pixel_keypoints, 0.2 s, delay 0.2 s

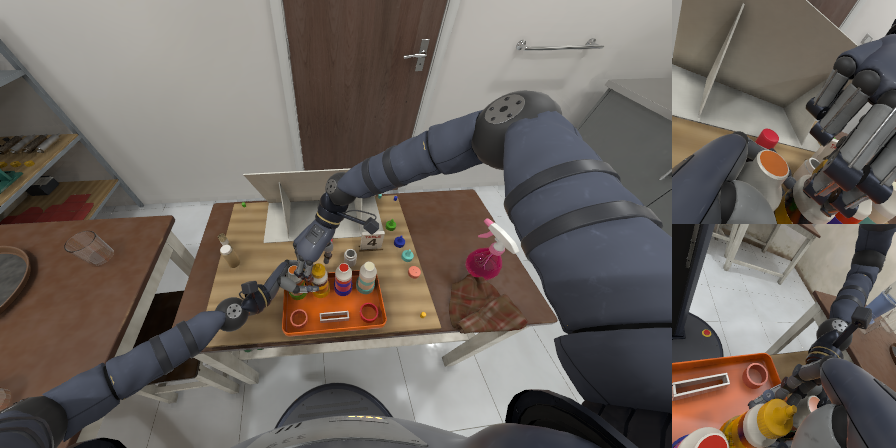R -48 113 631, 0 63 77, -69 56 -46, 47, tips 15 15 124, 24 78 126, 6 77 125, -10 40 66, -22 39 60. L -62 145 678, 93 15 34, 11 77 -63, 34, tips 15 -11 125, 22 -61 125, 5 -60 125, -12 -53 121, -27 -58 109. Base. Camera 701, 0 -64 -77

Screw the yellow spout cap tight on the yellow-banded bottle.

R478524499489554495472576503t500505500i500495500m500495500r500500500l500500500 L433571500477586506477566492t501469494i498518493m500509496r500501500l501502500 B500500500
